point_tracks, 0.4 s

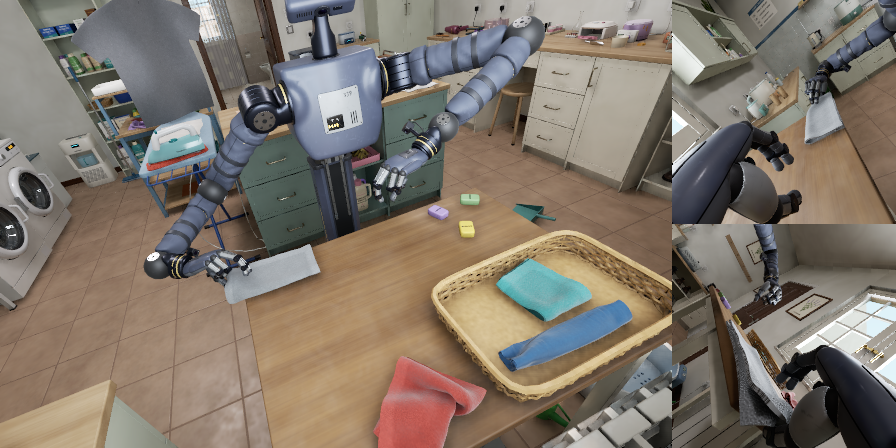R -253 143 827, 80 59 3, 57 -75 -34, 47, tips 15 15 125, 24 78 126, 6 77 125, -10 40 66, -21 39 60. L 132 -73 823, -22 89 40, 84 -4 55, 30, tips 15 -25 124, 24 -69 125, 7 -69 125, -10 -40 66, -21 -39 59. Base. Camera 584, -15 -79 -59
0: (201.3, 250.6, 0.823)
1: (232.7, 286.5, 0.838)
2: (244.7, 268.7, 0.815)
3: (0.015, 0.015, 0.125)
4: (0.024, 0.078, 0.126)
5: (0.006, 0.077, 0.125)
6: (-0.010, 0.040, 0.066)
7: (-0.021, 0.039, 0.060)
10: (399.4, 150.1, 0.775)
11: (392.5, 195.3, 0.837)
12: (378.2, 195.1, 0.810)
13: (0.015, -0.025, 0.124)
14: (0.024, -0.069, 0.125)
15: (0.007, -0.069, 0.125)
16: (-0.010, -0.040, 0.066)
17: (-0.021, -0.039, 0.059)
base: (0.000, 0.000, 0.000)

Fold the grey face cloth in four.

0: (196.0, 250.6, 0.819)
1: (229.1, 284.5, 0.831)
2: (238.1, 270.8, 0.813)
3: (0.015, 0.022, 0.125)
4: (0.024, 0.067, 0.126)
5: (0.006, 0.068, 0.125)
7: (-0.022, 0.039, 0.059)
10: (399.3, 150.2, 0.775)
11: (392.4, 195.4, 0.837)
12: (378.1, 195.2, 0.810)
